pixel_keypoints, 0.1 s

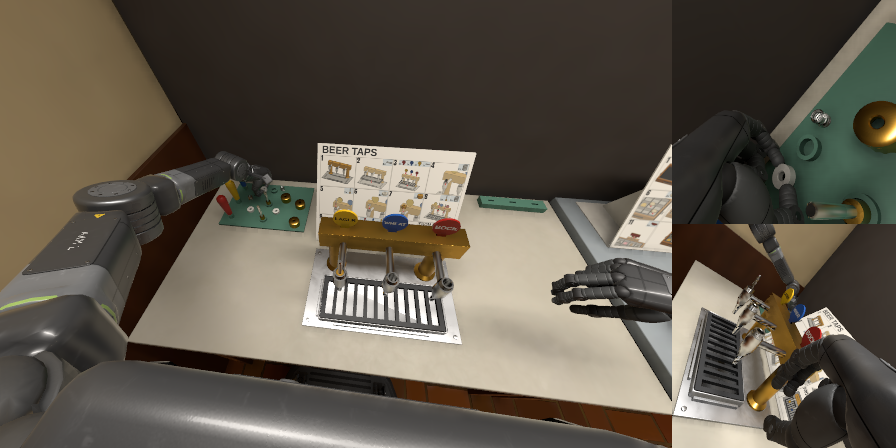R 414 138 395, -36 41 84, -82 -57 -7, 26, tips 15 26 124, 24 67 126, 7 68 126, -10 40 66, -21 39 60. L -276 -129 859, -11 57 82, -32 76 -57, 10, tips 17 -29 106, 18 -63 108, 6 -45 65, -10 -42 58, -22 -41 53. Base. Head 7 52. Camera 622, 0 -60 -80

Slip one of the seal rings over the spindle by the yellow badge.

R843600500742627501721603500t500499500i500499500m500500500r500500500l500500500 L421408489426447494429443486t499500500i500503499m500501502r500500501l500501502 B500500500 E499500
